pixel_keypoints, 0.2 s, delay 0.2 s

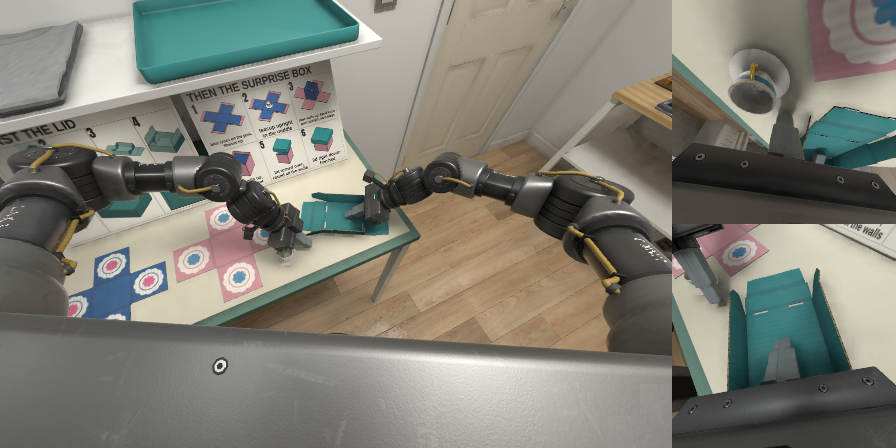R 42 -27 734, -72 32 62, 6 -85 52, 0. L -80 53 681, 50 47 72, 6 -85 52, 0. Base. Head 3 59. Camera 635, 0 -52 -85

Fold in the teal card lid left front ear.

R547465509513492510513484510 L445468548473497542472506542 B500500500 E499500
